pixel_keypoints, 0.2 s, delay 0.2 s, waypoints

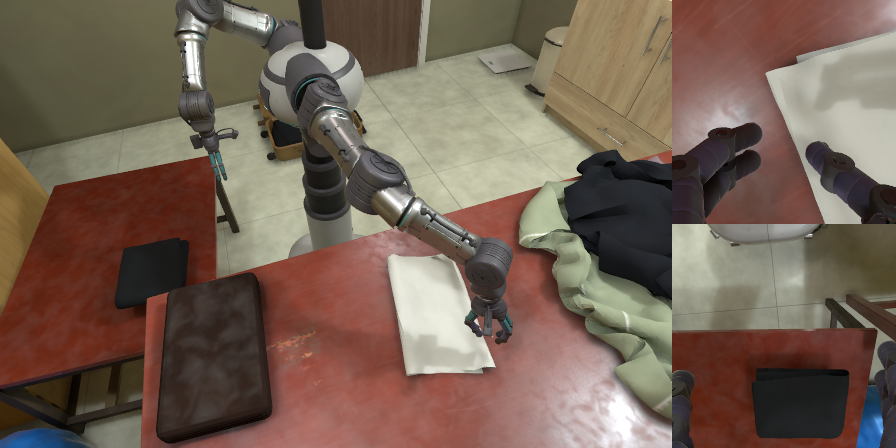R -297 -149 996, 8 67 74, 29 69 -66, 83, tips 0 -50 96, 8 49 97, -8 49 97. L 274 198 698, 22 80 56, -89 -7 45, 21, tips 0 16 96, 8 -16 97, -8 -16 97. Camera 1472, -8 -67 -74

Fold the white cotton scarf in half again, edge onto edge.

R369352500 L651573478631634495658642498t500500500i500500501m500501500
